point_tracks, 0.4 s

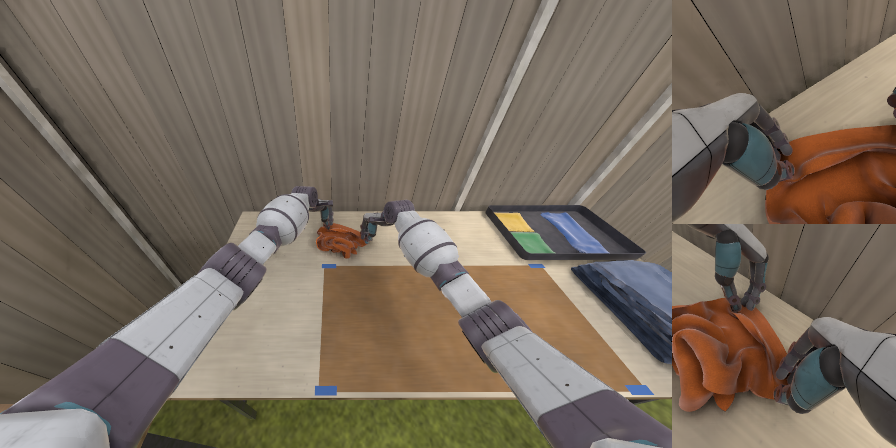R 137 63 1013, -18 80 57, -24 -60 76, 10, tips 21 43 153, 30 73 155, 6 73 155. L -36 0 1083, 19 80 57, -20 60 -77, 10, tips 21 -43 153, 30 -73 155, 6 -74 155. Base. Head 0 42. Camera 1550, 0 -74 -67
0: (372.7, 215.1, 0.944)
1: (366.4, 239.0, 1.002)
2: (364.1, 234.8, 1.024)
3: (0.021, 0.043, 0.153)
4: (0.030, 0.073, 0.155)
5: (0.006, 0.073, 0.155)
10: (322.0, 201.8, 1.014)
11: (326.8, 224.9, 1.071)
12: (328.2, 221.1, 1.094)
13: (0.021, -0.043, 0.153)
14: (0.030, -0.073, 0.155)
15: (0.006, -0.074, 0.155)
base: (0.000, 0.000, 0.000)
head: (-0.001, 0.732)

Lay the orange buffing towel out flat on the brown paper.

0: (375.6, 219.6, 0.925)
1: (369.0, 243.8, 0.981)
2: (366.6, 239.4, 1.004)
5: (0.006, 0.074, 0.155)
10: (327.0, 203.2, 1.010)
11: (331.5, 226.3, 1.067)
12: (332.9, 222.4, 1.091)
15: (0.005, -0.076, 0.156)
head: (-0.001, 0.731)
